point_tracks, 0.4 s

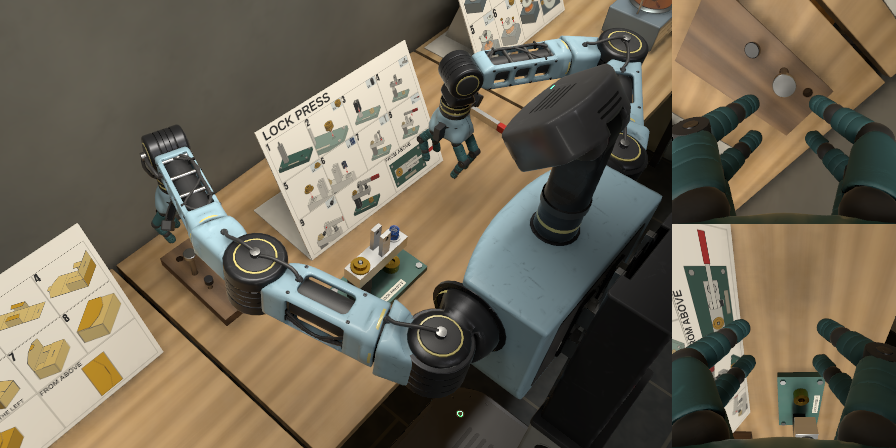R 229 -134 1415, 0 63 77, 74 52 -43, 56, tips 19 -36 131, 19 36 131, -19 35 131, -19 -36 131. L -284 13 1308, 0 63 77, -100 -7 5, 41, tips 19 29 131, 19 -29 131, -19 -29 131, -19 29 131. Base. Camera 1156, 0 -63 -78
0: (452.5, 114.9, 1.322)
1: (430.3, 149.8, 1.432)
2: (459.7, 167.4, 1.399)
3: (0.019, -0.036, 0.131)
4: (0.019, 0.036, 0.131)
5: (-0.019, 0.035, 0.131)
6: (-0.019, -0.036, 0.131)
10: (176.3, 188.0, 1.215)
11: (171.7, 228.9, 1.310)
12: (203.0, 231.0, 1.307)
13: (0.019, 0.029, 0.131)
14: (0.019, -0.029, 0.131)
15: (-0.019, -0.029, 0.131)
16: (-0.019, 0.029, 0.131)
base: (0.000, 0.000, 0.000)

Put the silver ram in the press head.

0: (452.4, 114.9, 1.322)
1: (430.3, 149.7, 1.432)
2: (459.7, 167.4, 1.399)
10: (177.4, 195.4, 1.228)
11: (172.7, 235.5, 1.322)
12: (203.9, 237.5, 1.319)
16: (-0.019, 0.028, 0.131)
